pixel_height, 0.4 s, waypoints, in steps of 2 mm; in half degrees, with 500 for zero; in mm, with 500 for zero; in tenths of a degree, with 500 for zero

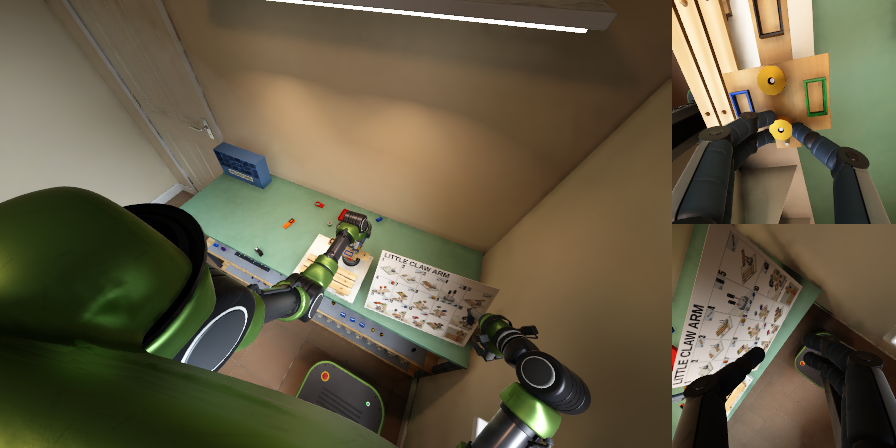R 384 673 138, 13 97 22, 21 19 -96, 41, tips 0 -30 145, 12 28 147, -12 29 147. L 101 881 546, -6 100 -8, 65 10 75, 16, tips 0 16 145, 12 -17 146, -12 -17 146. Base. Camera 1824, 0 79 61, 100 0 0

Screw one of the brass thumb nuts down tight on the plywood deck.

R475332575500500500501t500501500i500500500m500501500 L357246472500578501485t500485494i500513495m500513495 B500500500
